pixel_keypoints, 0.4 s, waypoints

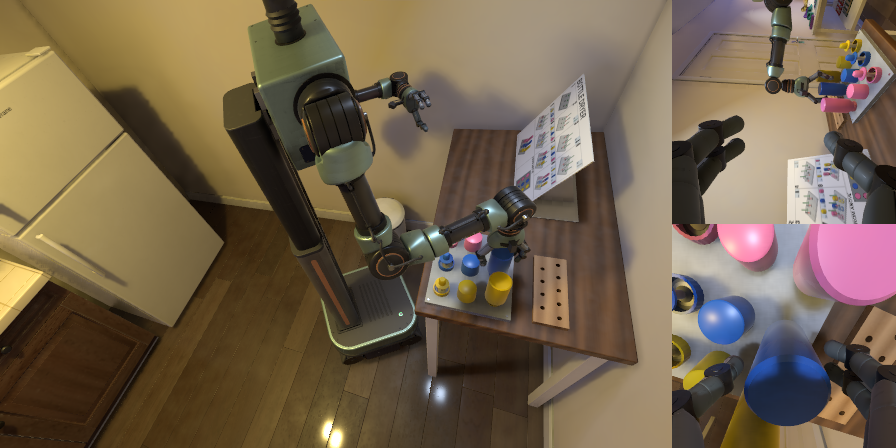R 468 99 934, 24 60 76, 96 -24 -12, 73, tips 0 -46 145, 12 44 146, -12 44 146. L 296 -359 1093, 24 73 -64, 23 60 77, 73, tips 0 46 146, 12 -44 147, -12 -44 147. Base. Camera 994, -23 -60 -77

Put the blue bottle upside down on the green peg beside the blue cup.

R672496448t500500500i500500500m500500500 L573313500587358503587318496t500500500i500500500m500499500 B500500500
